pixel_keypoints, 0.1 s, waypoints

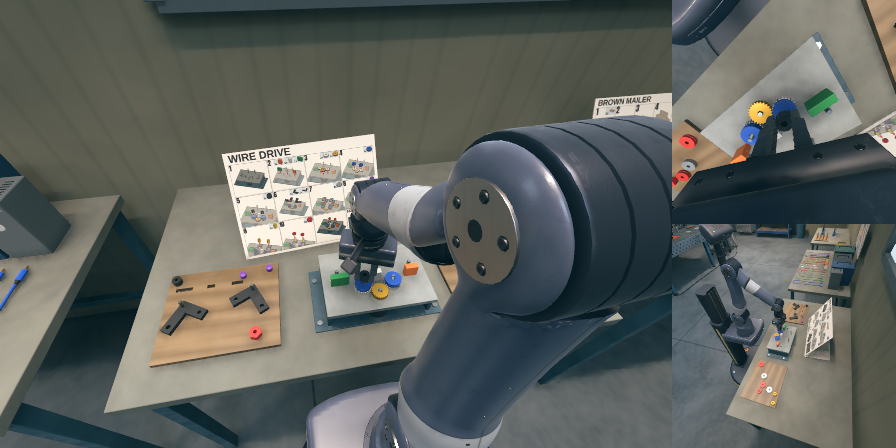R 65 115 648, 0 70 72, -98 -14 14, 22. Base. Head -10 46. Camera 677, 0 -70 -72

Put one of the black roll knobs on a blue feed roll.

R531523505531576507522574502 B500500500 E498500
